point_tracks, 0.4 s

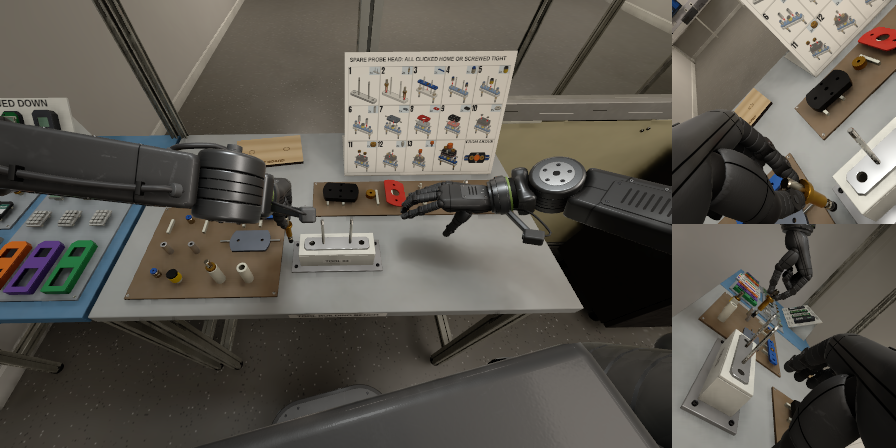R 177 -1 523, -42 48 77, -89 -38 -24, 81, tips 13 -10 103, 18 89 104, 3 90 105, -11 90 102, -24 88 86. L -91 -8 479, 0 60 80, -7 80 -60, 0, tips 12 -31 104, 15 -48 105, 5 -37 54, -8 -33 49, -17 -32 45. Base. Head -13 53. Camera 534, 0 -59 -80
0: (476.6, 186.0, 0.431)
1: (446.4, 231.9, 0.535)
2: (404.5, 212.2, 0.511)
3: (0.013, -0.010, 0.103)
4: (0.018, 0.089, 0.104)
5: (0.003, 0.090, 0.105)
6: (-0.011, 0.090, 0.102)
7: (-0.024, 0.088, 0.086)
10: (270.9, 166.9, 0.383)
11: (282.8, 223.2, 0.473)
12: (284.8, 214.3, 0.485)
13: (0.012, -0.031, 0.104)
14: (0.015, -0.048, 0.105)
15: (0.005, -0.037, 0.054)
16: (-0.008, -0.033, 0.049)
17: (-0.017, -0.032, 0.045)
base: (0.000, 0.000, 0.000)
head: (-0.228, 0.931)

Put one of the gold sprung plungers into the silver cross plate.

0: (476.5, 186.1, 0.430)
1: (446.3, 232.0, 0.535)
2: (404.3, 212.3, 0.511)
10: (300.4, 170.8, 0.411)
11: (306.8, 223.0, 0.501)
12: (308.2, 214.6, 0.513)
13: (0.014, -0.046, 0.099)
14: (0.016, -0.034, 0.099)
16: (-0.008, -0.034, 0.049)
head: (-0.227, 0.930)
